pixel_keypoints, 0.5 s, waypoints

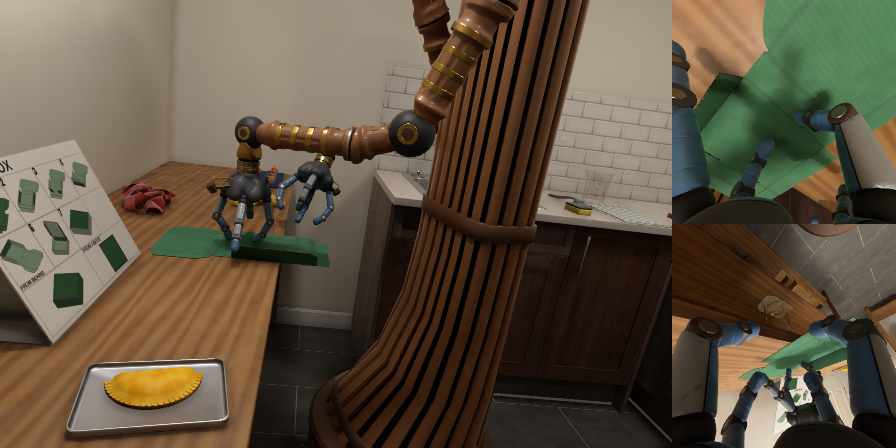R -116 -38 1513, -38 87 -32, 10 -30 -95, 99, tips 0 -60 179, 59 0 179, 0 59 179, -59 0 179. L -256 32 1310, -13 95 28, -99 -11 -8, 50, tips 0 35 179, 146 0 157, 0 -35 179, -146 0 157. Camera 1297, 13 -95 -28

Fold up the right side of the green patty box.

R478434500462491503463471497t500499500i500500500m500500500r500500500 L410466506395527505417530506t500500500i500500500m500500500r500500500
